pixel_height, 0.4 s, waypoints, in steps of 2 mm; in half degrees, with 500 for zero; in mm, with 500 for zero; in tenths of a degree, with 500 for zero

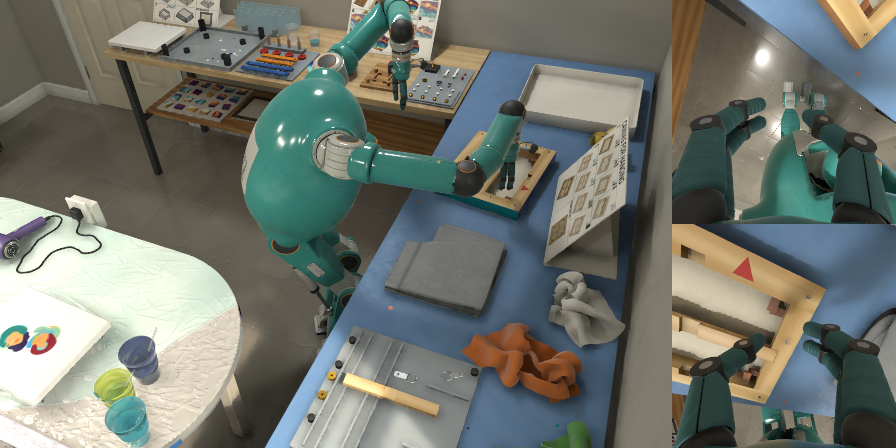R 443 1119 1408, 3 100 -2, -13 -1 -99, 42, tips 0 -30 145, 12 29 146, -12 29 147. L 148 975 1669, 0 100 1, 8 1 -100, 40, tips 0 29 146, 12 -28 147, -12 -28 147. Base. Camera 2027, -4 67 74, 100 7 0

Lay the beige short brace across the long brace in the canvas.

R510192460500577500500t500500500i500500500m500500500 L400099526500500500501t500500500i500500500m500500500 B500500500
